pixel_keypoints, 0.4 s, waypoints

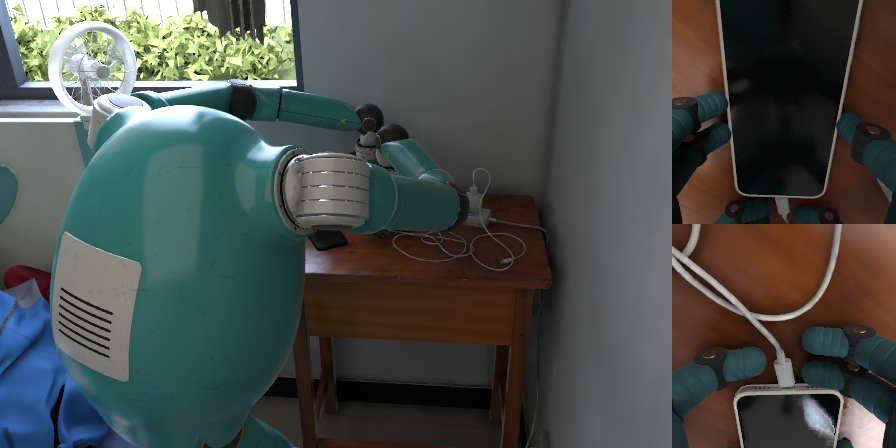R 131 22 1639, 4 87 49, -87 27 -41, 21, tips 0 -20 129, 12 19 131, -12 18 130. L 83 -33 1706, 5 87 49, 89 -26 37, 71, tips 0 44 145, 12 -44 146, -12 -44 146. Base. Camera 1585, -5 -87 -50

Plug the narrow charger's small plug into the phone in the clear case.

R554443500562508501545516499t500500501i500500500m500500500 L532413501546474499520485503t500468493i500527496m500529496 B500500500
